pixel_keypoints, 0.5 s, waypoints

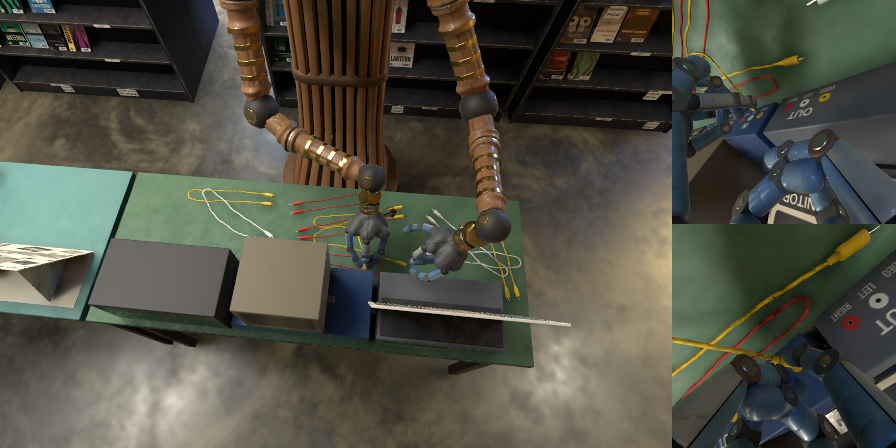R 91 121 1278, -4 89 46, -9 46 -89, 0, tips 0 16 154, 12 0 181, 0 -24 111, -13 2 181. L 228 116 1182, -53 39 75, 84 16 51, 0, tips 0 -14 159, 107 0 179, 0 24 113, -20 0 179. Base. Camera 2061, -3 -41 -91

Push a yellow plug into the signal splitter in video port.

R530509497t500503497i489499494m500499502r510500494 L606536500579558500574557500t500496497i500500500m500502501r500500500 B500500500
